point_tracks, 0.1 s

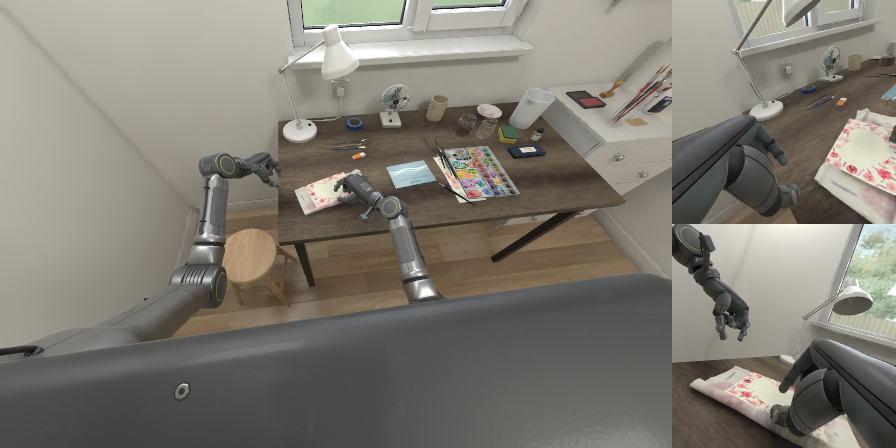R 11 -117 870, -55 12 83, -37 -92 -11, 9, tips 18 36 148, 18 75 149, 7 52 88, -12 48 78, -25 46 71. L -224 -171 857, 38 43 82, -11 90 -42, 18, tips 18 -31 148, 18 -81 149, 8 -52 88, -12 -48 78, -25 -46 71. Camera 728, 0 -52 -86
0: (357.3, 184.8, 0.770)
1: (339.2, 196.4, 0.871)
2: (336.4, 189.3, 0.868)
3: (0.018, 0.036, 0.148)
4: (0.018, 0.075, 0.149)
5: (0.007, 0.052, 0.088)
6: (-0.012, 0.048, 0.078)
7: (-0.025, 0.046, 0.071)
10: (255.5, 157.1, 0.759)
11: (275.4, 182.3, 0.849)
12: (277.6, 174.2, 0.865)
13: (0.018, -0.031, 0.148)
14: (0.018, -0.081, 0.149)
15: (0.008, -0.052, 0.088)
16: (-0.012, -0.048, 0.078)
17: (-0.025, -0.046, 0.071)

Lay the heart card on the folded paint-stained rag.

0: (360.3, 181.4, 0.756)
1: (343.8, 198.2, 0.856)
2: (340.1, 189.6, 0.857)
3: (0.018, 0.032, 0.148)
4: (0.018, 0.079, 0.150)
5: (0.007, 0.052, 0.087)
14: (0.018, -0.080, 0.149)
16: (-0.012, -0.048, 0.079)
17: (-0.024, -0.046, 0.071)
